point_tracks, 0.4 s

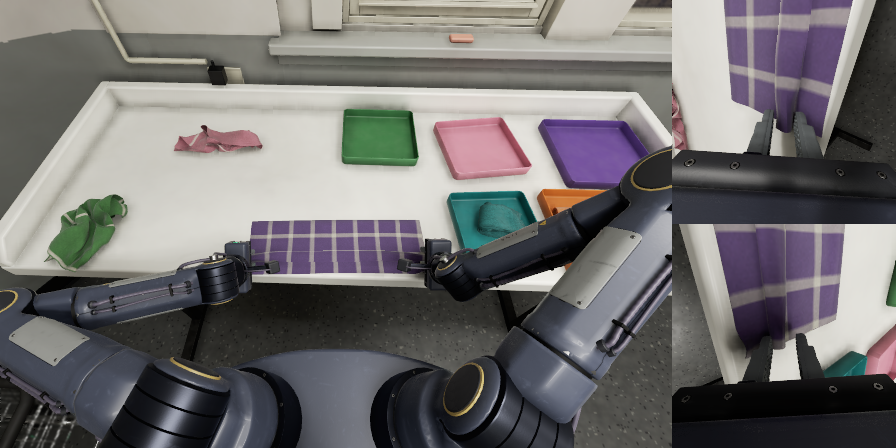R 229 83 812, -1 -7 100, -1 -100 -7, 26. L -219 88 809, 0 -8 100, 1 100 8, 22. Base. Head 0 56. Camera 747, 0 -56 -83
0: (440.1, 265.0, 0.692)
1: (424.2, 264.3, 0.814)
2: (424.4, 246.6, 0.810)
10: (234.5, 267.8, 0.689)
11: (249.4, 265.8, 0.810)
12: (248.9, 249.4, 0.807)
base: (0.000, 0.000, 0.000)
head: (0.001, 0.979)

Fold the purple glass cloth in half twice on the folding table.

0: (440.1, 263.7, 0.692)
1: (424.2, 263.3, 0.813)
2: (424.4, 245.5, 0.810)
10: (234.3, 266.6, 0.688)
11: (249.2, 265.3, 0.810)
12: (248.6, 247.7, 0.806)
head: (0.000, 0.979)
